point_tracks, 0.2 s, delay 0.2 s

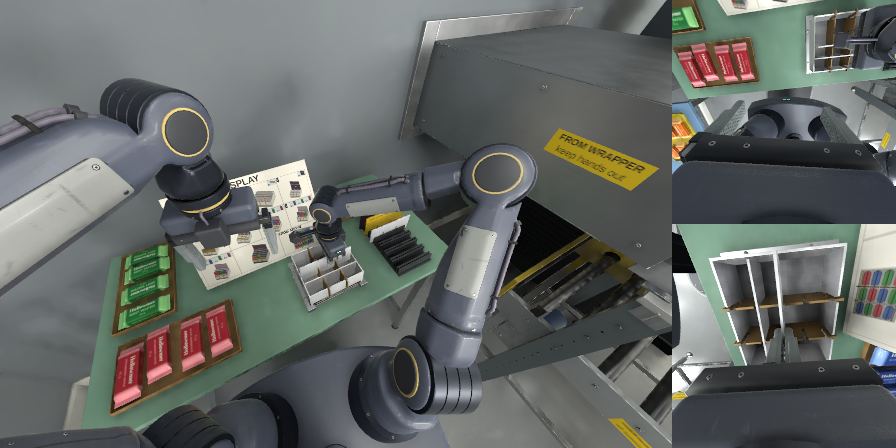R -20 104 678, 0 66 75, -45 -67 59, 2. L -168 51 384, 0 66 75, 96 -21 18, 110. Base. Camera 1533, 0 -66 -75
0: (327.4, 232.2, 0.588)
1: (330.0, 260.1, 0.672)
2: (326.8, 254.5, 0.685)
10: (206.8, 201.4, 0.294)
11: (275.2, 244.3, 0.395)
12: (196.1, 261.7, 0.372)
base: (0.000, 0.000, 0.000)

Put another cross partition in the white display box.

0: (327.8, 239.9, 0.613)
1: (330.1, 265.5, 0.697)
2: (327.3, 260.6, 0.709)
